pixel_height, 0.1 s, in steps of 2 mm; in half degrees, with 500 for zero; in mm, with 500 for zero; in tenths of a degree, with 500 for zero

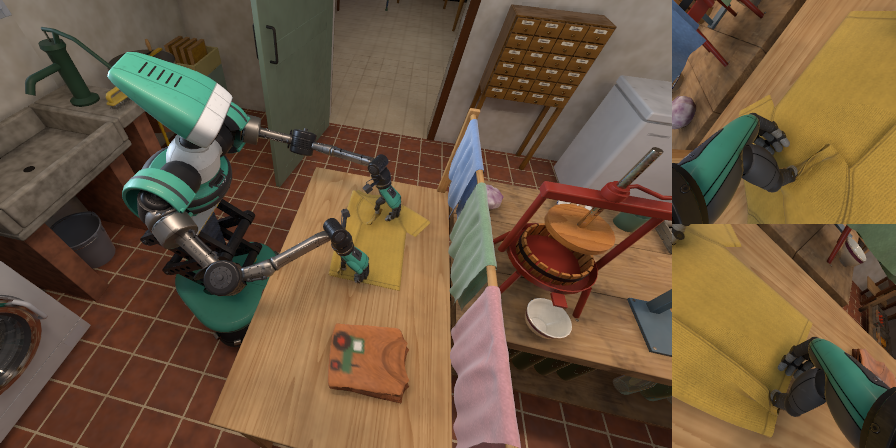R 94 906 562, -20 98 4, 96 20 -22, 31, tips 15 24 124, 21 70 126, 4 70 125, -12 70 121, -27 72 109. L 228 906 821, -17 98 10, -84 -20 50, 31, tips 15 -24 124, 21 -70 125, 4 -70 125, -13 -70 122, -28 -72 109. Base. Camera 1732, 4 76 64, 100 -5 0

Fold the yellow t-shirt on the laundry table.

R353269413499500497499t500500500i500500500m500500500r500500500l500500500 L384214414499500497501t500501500i500500500m500500500r500500500l500500500 B500500500
